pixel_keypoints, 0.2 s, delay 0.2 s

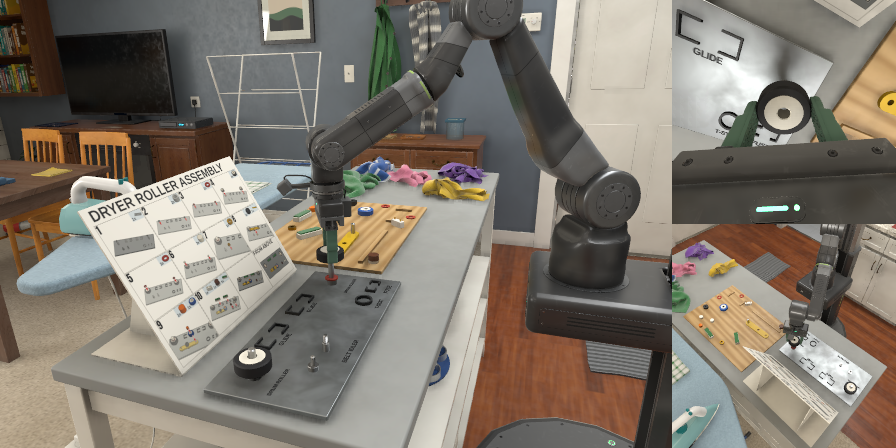R -12 57 1055, 4 94 33, -14 -32 94, 56. Base. Camera 484, -4 -94 -33

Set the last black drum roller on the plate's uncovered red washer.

R492458501496550505492532497 B500500500
